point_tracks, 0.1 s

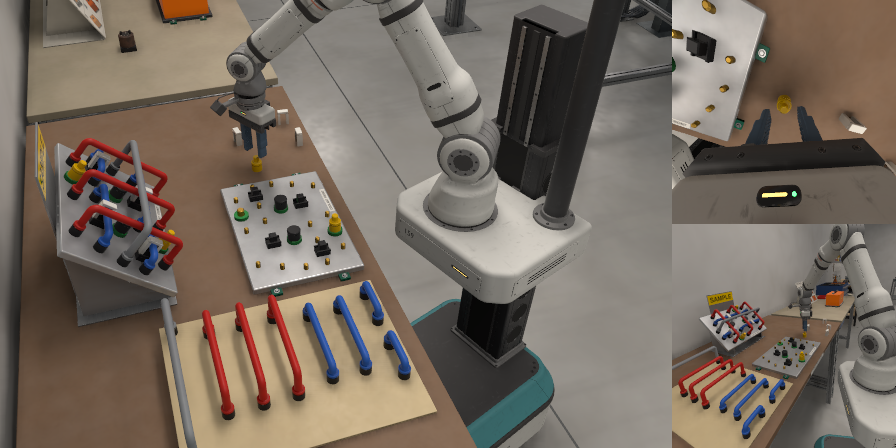R -191 -179 1649, 1 77 64, -74 -42 52, 38. Base. Camera 978, 0 -77 -64
0: (249.8, 102.8, 1.573)
1: (262.6, 151.8, 1.634)
2: (246.0, 142.9, 1.665)
base: (0.000, 0.000, 0.000)

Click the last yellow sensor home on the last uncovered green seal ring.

0: (250.3, 108.7, 1.582)
1: (263.0, 157.3, 1.643)
2: (246.5, 148.3, 1.673)
